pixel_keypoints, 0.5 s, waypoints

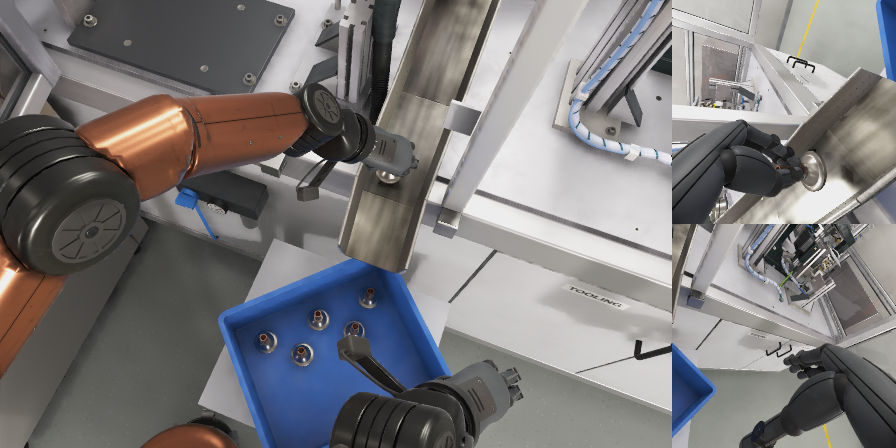R 127 180 558, -2 39 92, 91 -37 18, 81, tips 13 -10 103, 18 89 104, 3 90 105, -11 90 102. L 81 -89 795, 9 -2 100, -97 -22 9, 1, tips 13 -33 104, 19 -43 104, 5 -51 106, -8 -36 47. Camera 1650, 2 -39 -92

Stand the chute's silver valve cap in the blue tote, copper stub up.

R649730500576780500657720500 L536565451531565458542569458t498492497i500501499m500507497r500500500
